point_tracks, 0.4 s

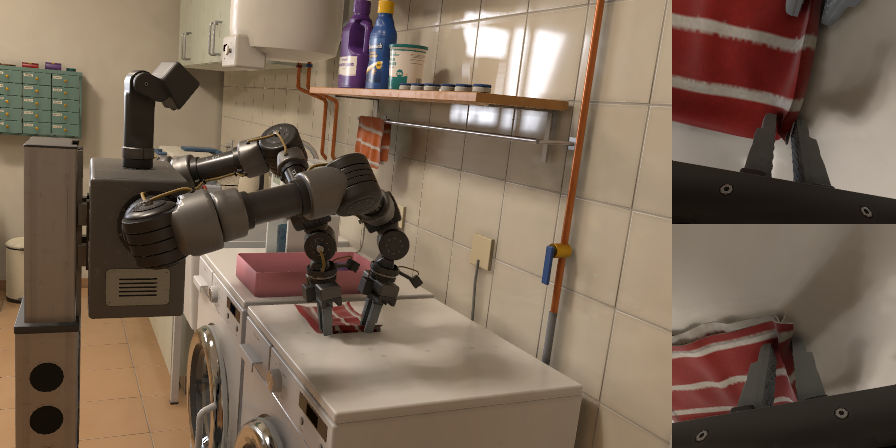R 73 240 1554, -28 95 16, 35 26 -90, 17. L -24 239 1515, 5 95 30, 36 26 -90, 16. Base. Camera 1375, 8 -98 -18
0: (380.7, 277.1, 1.534)
1: (362.9, 321.4, 1.571)
2: (369.1, 327.6, 1.537)
10: (321.6, 278.4, 1.479)
11: (327.5, 330.0, 1.498)
12: (322.0, 323.6, 1.531)
base: (0.000, 0.000, 0.000)

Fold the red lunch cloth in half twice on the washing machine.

0: (380.9, 277.6, 1.535)
1: (362.5, 321.5, 1.573)
2: (368.8, 328.0, 1.539)
10: (321.6, 278.8, 1.480)
11: (327.1, 330.1, 1.501)
12: (321.8, 323.6, 1.534)
